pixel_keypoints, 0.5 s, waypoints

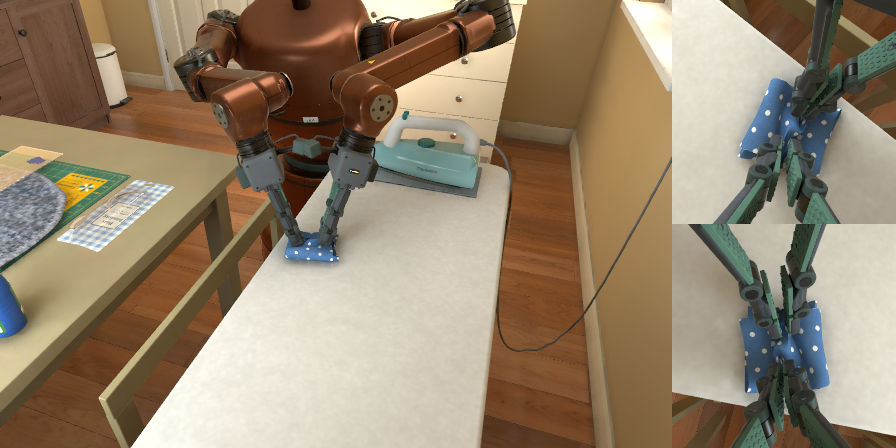R -80 23 951, 34 85 41, 13 38 -91, 2. L -19 19 944, -29 86 41, -13 -46 88, 7. Camera 1302, 0 -81 -59

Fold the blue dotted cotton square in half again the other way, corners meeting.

R434436500458512505458522495 L507430500488505507491521493
